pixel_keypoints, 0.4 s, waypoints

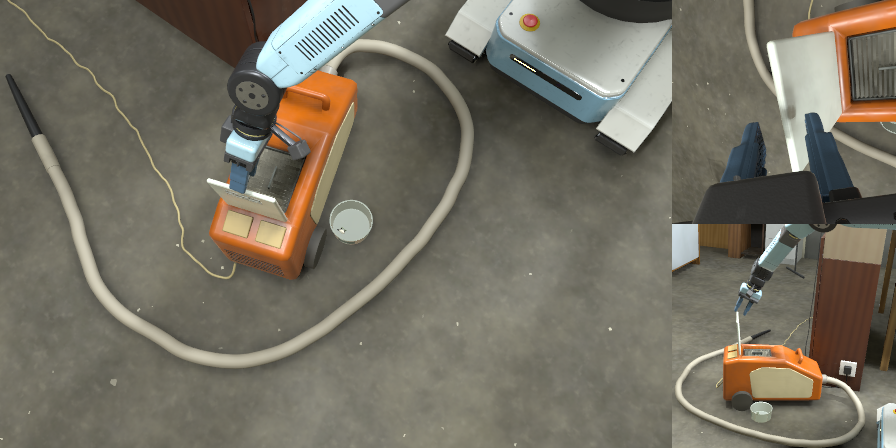R -161 -83 1102, -23 59 78, 30 -72 63, 34. Camera 1502, -3 -29 -96

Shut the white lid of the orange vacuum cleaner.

R415379532400463529412432529
